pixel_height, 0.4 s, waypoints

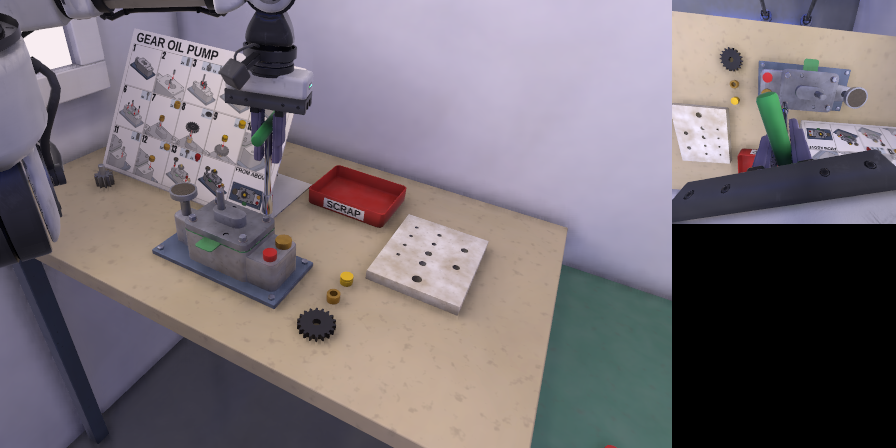R -78 310 608, -3 100 -3, -99 -2 16, 16. Base. Camera 517, 4 58 81, 100 -7 0

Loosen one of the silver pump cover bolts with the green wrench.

R266152207500500500485
